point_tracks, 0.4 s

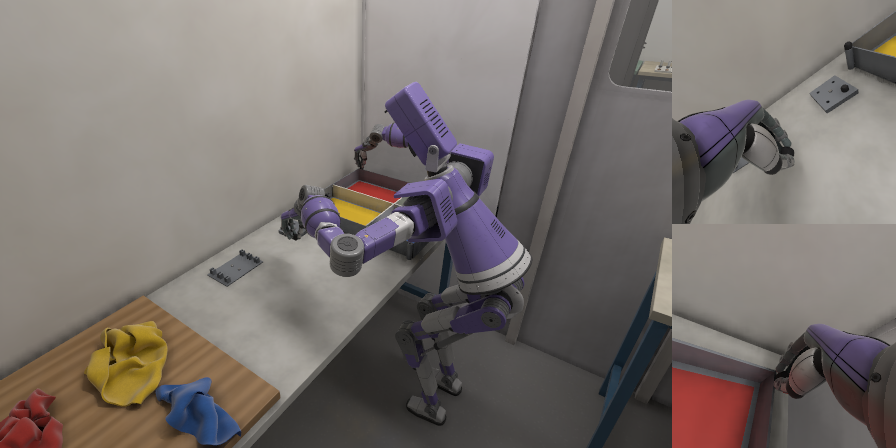R 129 -305 2154, 2 85 53, -61 -40 68, 10, tips 15 35 124, 22 57 124, 4 62 125, -13 54 122. L -147 37 1530, 3 85 52, 79 29 -53, 11, tips 15 -33 124, 21 -60 125, 4 -59 126, -13 -54 122. Base. Camera 1760, -2 -85 -52
0: (360.1, 142.2, 2.091)
1: (361.8, 165.1, 2.144)
2: (358.1, 163.3, 2.164)
3: (0.015, 0.035, 0.124)
4: (0.022, 0.057, 0.124)
5: (0.004, 0.062, 0.125)
6: (-0.013, 0.054, 0.122)
10: (292.3, 204.6, 1.468)
11: (298.2, 234.5, 1.522)
12: (291.9, 231.8, 1.539)
13: (0.015, -0.033, 0.124)
14: (0.021, -0.060, 0.125)
15: (0.004, -0.059, 0.126)
16: (-0.013, -0.054, 0.122)
base: (0.000, 0.000, 0.000)

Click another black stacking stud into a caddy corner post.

0: (360.1, 143.1, 2.094)
1: (361.2, 165.7, 2.151)
2: (358.7, 164.5, 2.165)
3: (0.016, 0.053, 0.117)
4: (0.021, 0.050, 0.122)
5: (0.005, 0.049, 0.120)
10: (292.3, 204.5, 1.468)
11: (297.1, 233.9, 1.525)
12: (293.1, 232.2, 1.536)
13: (0.017, -0.052, 0.118)
14: (0.020, -0.047, 0.120)
15: (0.004, -0.052, 0.122)
